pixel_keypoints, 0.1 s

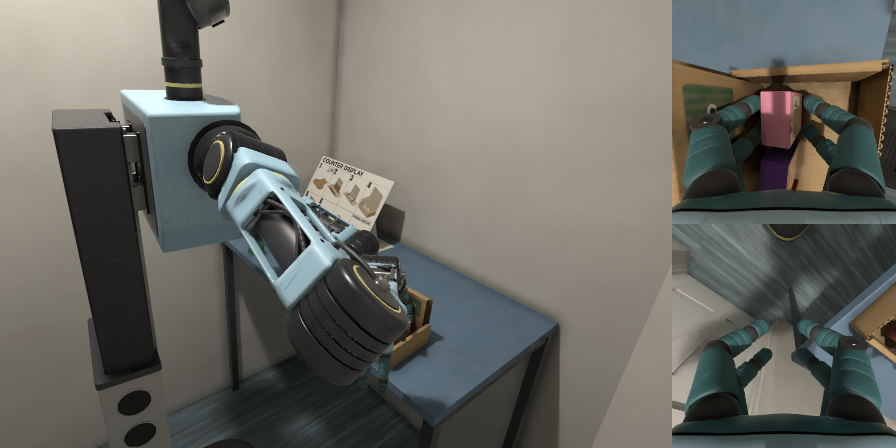R 75 291 767, 1 93 37, 21 -37 91, 28, tips 19 -22 131, 19 22 131, -19 22 131, -19 -22 131. L 147 247 980, 41 87 28, -71 50 -50, 41, tips 19 28 130, 19 -29 130, -19 -27 130, -19 30 130. Base. Camera 1457, 6 -92 -39

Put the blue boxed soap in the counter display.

R540646500536735504539713497t500500501i500500500m500500501r500500500 L540588500549661498567636502t500501501i500500501m500498501r500499501 B500500500
